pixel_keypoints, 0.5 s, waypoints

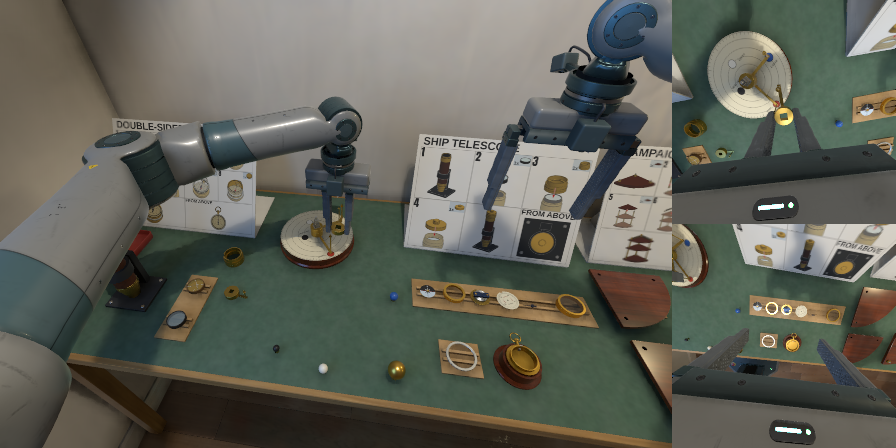R 325 -31 514, 0 74 67, 99 11 -13, 128. L 5 7 735, 0 74 67, 98 12 -14, 33. Base. Head 10 42. Camera 628, 0 -74 -67

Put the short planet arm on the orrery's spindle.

R730370500 L477409577483469579475472561 B500500500 E499500
